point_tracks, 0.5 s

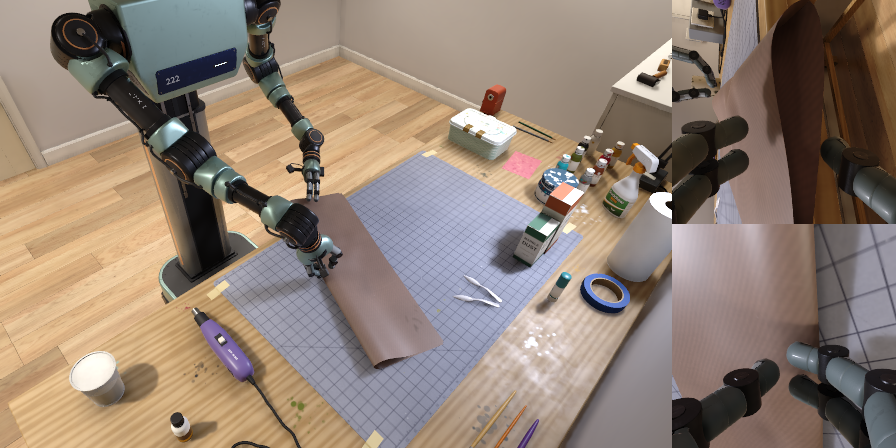R -23 111 1128, 25 47 85, -88 48 -1, 5, tips 0 -11 146, 12 10 146, -12 10 147. L -78 -70 1380, 2 89 -45, -17 45 88, 44, tips 0 32 145, 12 -30 147, -12 -30 147. Camera 916, 4 -72 -70
0: (312.4, 246.2, 1.026)
1: (330.2, 263.5, 1.128)
2: (321.8, 268.1, 1.127)
3: (0.000, -0.011, 0.146)
4: (0.012, 0.010, 0.146)
5: (-0.012, 0.010, 0.147)
10: (310.5, 169.2, 1.435)
11: (309.1, 205.7, 1.408)
12: (311.6, 195.7, 1.352)
13: (0.000, 0.032, 0.145)
14: (0.012, -0.030, 0.147)
15: (-0.012, -0.030, 0.147)

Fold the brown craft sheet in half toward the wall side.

0: (315.1, 250.0, 1.039)
1: (332.4, 266.8, 1.141)
2: (324.2, 271.3, 1.141)
10: (310.5, 168.8, 1.434)
11: (309.4, 204.2, 1.400)
12: (311.2, 196.7, 1.358)
13: (0.000, 0.023, 0.145)
14: (0.012, -0.021, 0.146)
15: (-0.012, -0.021, 0.147)
